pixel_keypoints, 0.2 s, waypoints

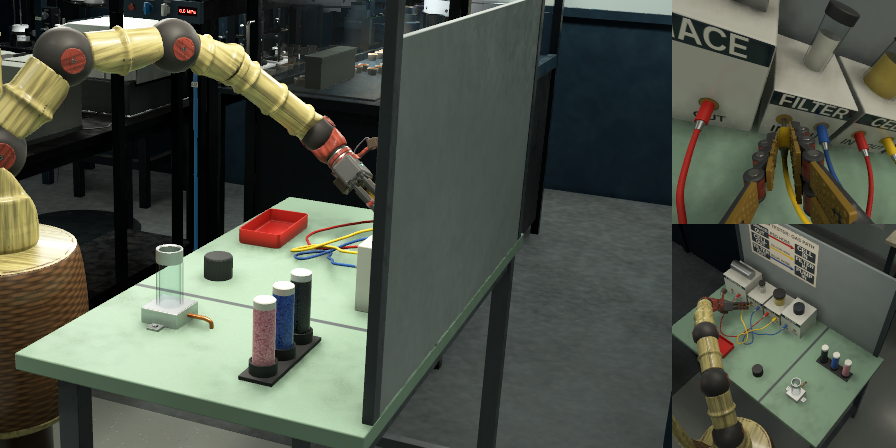R 133 -6 2219, 63 73 -28, -32 -9 -94, 13. Camera 720, 4 -95 -30

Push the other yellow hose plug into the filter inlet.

R528436499564495496562494502
